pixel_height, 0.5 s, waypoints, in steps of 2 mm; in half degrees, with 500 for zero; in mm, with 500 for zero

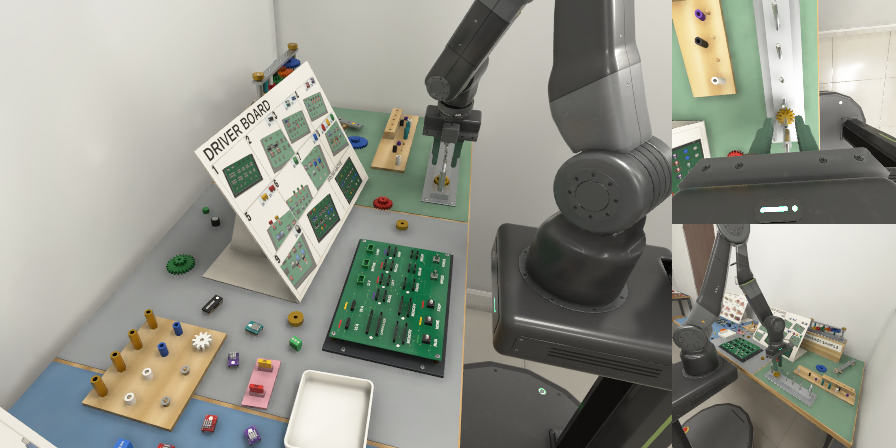R 245 493 861, 4 99 16, 97 1 -25, 31. Camera 1372, 0 62 79, 100 -1 0

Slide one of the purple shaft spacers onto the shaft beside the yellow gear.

R429123465494436499491
